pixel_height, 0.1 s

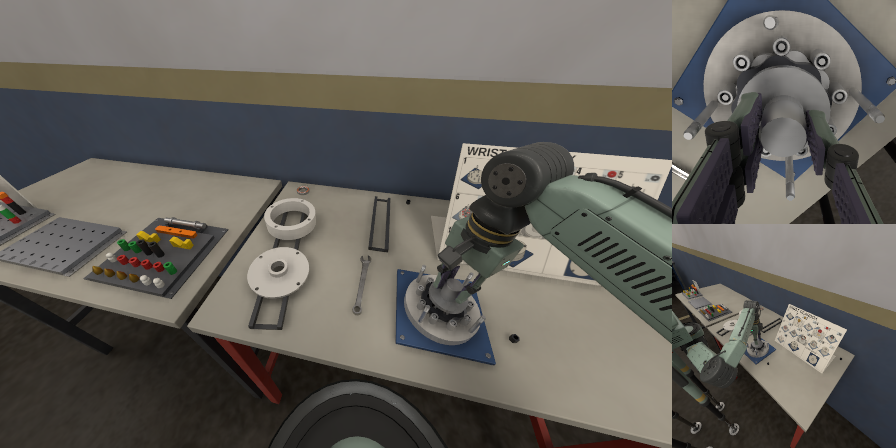R 231 387 247, 0 100 0, 45 0 -89, 31. Base. Head 12 42. Camera 487, 0 67 74, 100 0 0

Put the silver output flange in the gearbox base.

R453286097500500500489 B500500500 E501500
